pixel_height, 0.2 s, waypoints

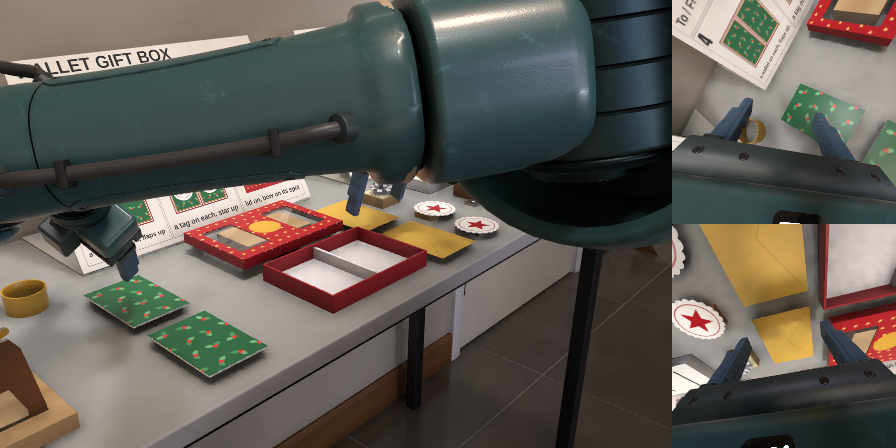R 59 348 977, -20 96 18, -70 -1 -72, 92. L -277 317 724, -16 71 68, 80 50 -34, 80. Base. Camera 398, 0 37 93, 100 1 0

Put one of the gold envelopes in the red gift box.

R376215022500500501500 L105250077491519510504 B500500500
